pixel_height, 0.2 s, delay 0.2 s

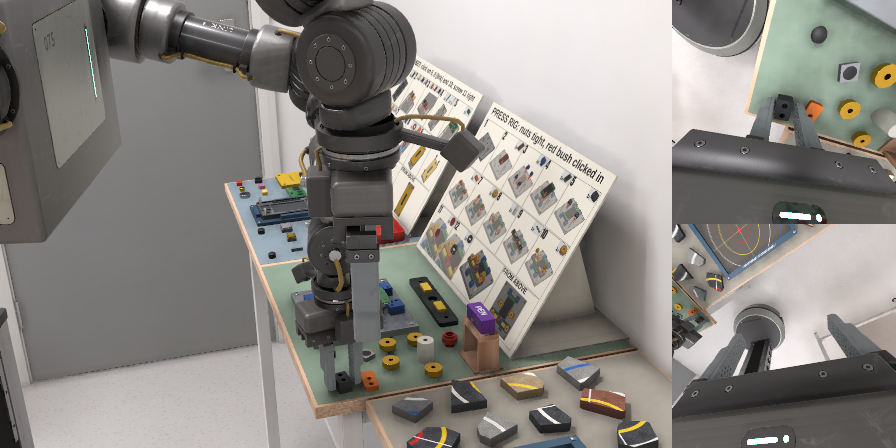R 9 356 693, 0 100 0, -2 0 -100, 110. L -24 681 1070, 0 100 0, 93 0 37, 27. Base. Camera 699, -2 39 92, 100 5 0

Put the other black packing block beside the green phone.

R365291343500500500500 L342376017500500500473 B500500500
